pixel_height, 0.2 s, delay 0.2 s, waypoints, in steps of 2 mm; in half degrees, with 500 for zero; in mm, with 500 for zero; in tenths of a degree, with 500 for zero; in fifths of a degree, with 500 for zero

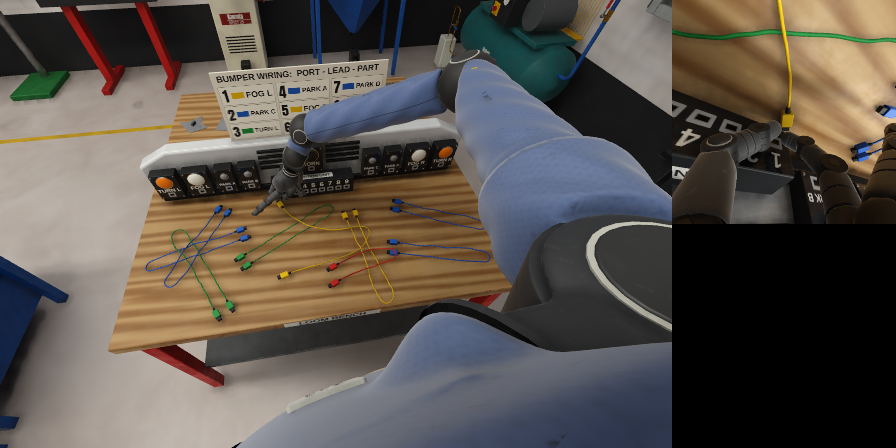R -204 843 760, -31 94 17, -77 -14 -63, 60, tips 0 -15 176, 15 126 155, -15 7 179. Base. Head -30 53. Camera 1750, 0 80 60, 100 0 0

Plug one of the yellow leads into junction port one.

R281195454501501504502t500497501i500500500m500501500
